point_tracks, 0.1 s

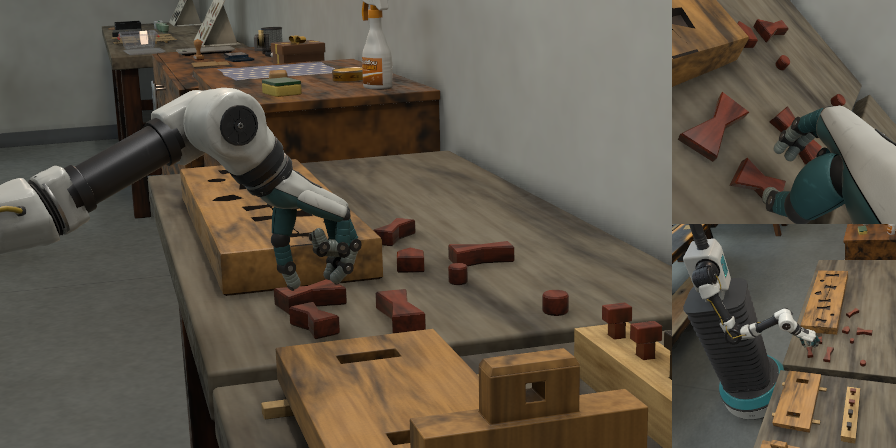R -27 60 1308, 4 97 24, 88 -15 45, 37, tips 15 21 124, 24 73 126, 7 73 125, -10 40 66, -21 39 60. Base. Camera 443, -5 -97 -24
0: (307.4, 174.5, 1.279)
1: (291.1, 277.5, 1.296)
2: (333.6, 269.3, 1.321)
3: (0.015, 0.021, 0.124)
4: (0.024, 0.073, 0.126)
5: (0.007, 0.073, 0.125)
6: (-0.010, 0.040, 0.066)
7: (-0.021, 0.039, 0.060)
base: (0.000, 0.000, 0.000)

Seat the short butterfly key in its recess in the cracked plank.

0: (307.9, 186.6, 1.279)
1: (291.8, 289.4, 1.296)
2: (333.9, 281.0, 1.321)
4: (0.024, 0.072, 0.125)
6: (-0.010, 0.040, 0.065)
base: (0.000, 0.000, 0.001)
